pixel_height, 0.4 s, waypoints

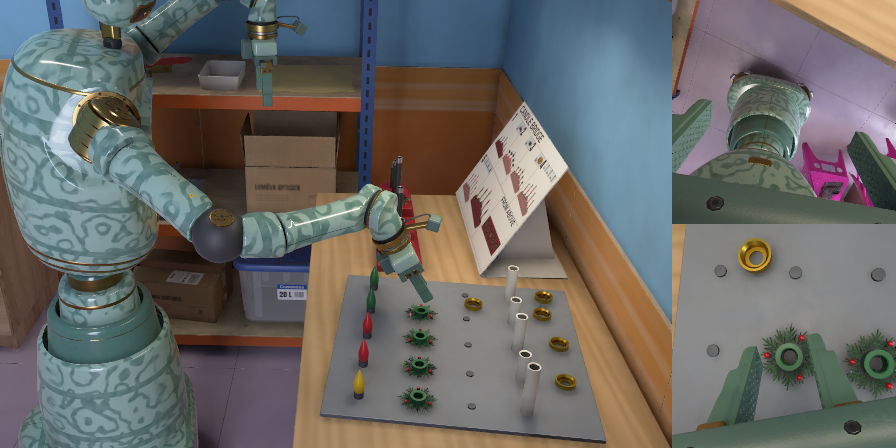R 181 778 1211, 49 87 7, 15 0 -99, 38. L -150 497 1559, 0 100 0, 20 0 -98, 110. Base. Camera 849, 1 47 88, 100 -1 0

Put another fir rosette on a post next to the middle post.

R421304032501501499500 L263091353
